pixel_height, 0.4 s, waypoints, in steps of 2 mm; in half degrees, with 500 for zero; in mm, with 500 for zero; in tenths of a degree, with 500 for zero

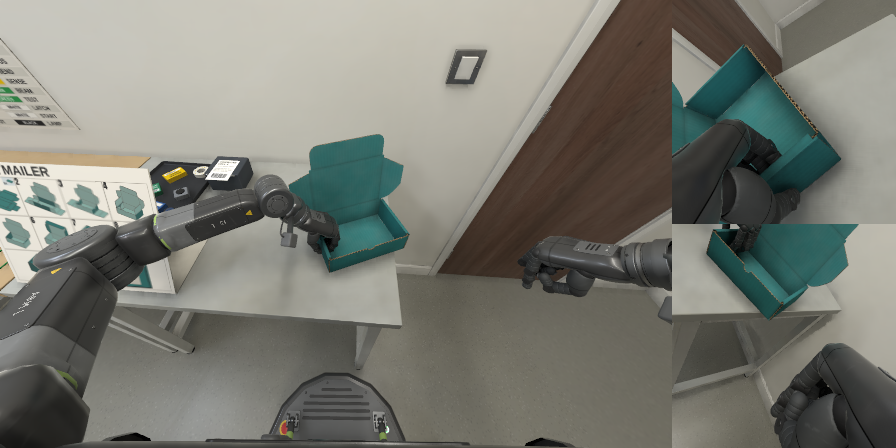R 371 397 199, 0 100 0, -57 0 82, 0, tips 21 44 81, 17 48 124, 6 44 74, -10 40 67, -22 39 60. L -36 506 354, -6 100 -2, -97 -6 -24, 3, tips 16 -38 123, 20 -57 124, 3 -56 122, -12 -56 119, -27 -58 109. Base. Camera 1382, 0 75 66, 100 0 0

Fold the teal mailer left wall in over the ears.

R530284493501500500501t500500500i500499499m500501500r500500500l501500501 L322251437500500500497t502475489i500513495m501511494r500500500l500500500 B498500500
